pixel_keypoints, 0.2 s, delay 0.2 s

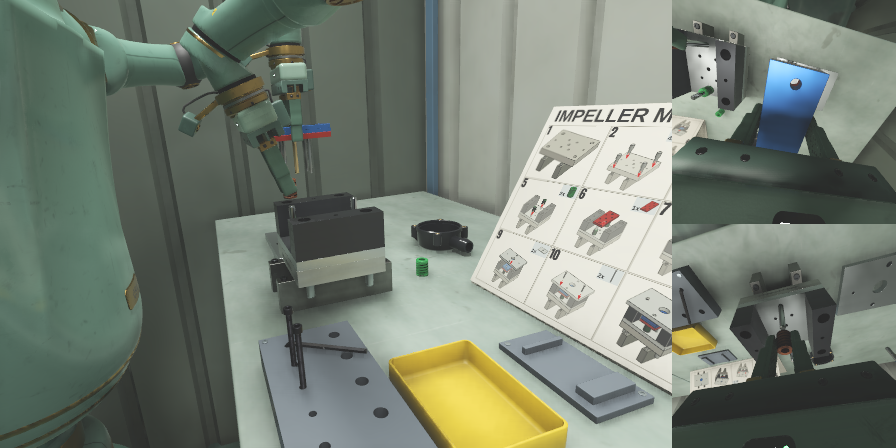R -75 -59 605, 39 85 35, -30 -24 92, 20. L -81 -171 769, 7 96 28, -31 -24 92, 56. Base. Camera 287, -7 -96 -27

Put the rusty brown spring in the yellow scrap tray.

R413323487452440504450437474 L450263499453363493460364505 B500500500
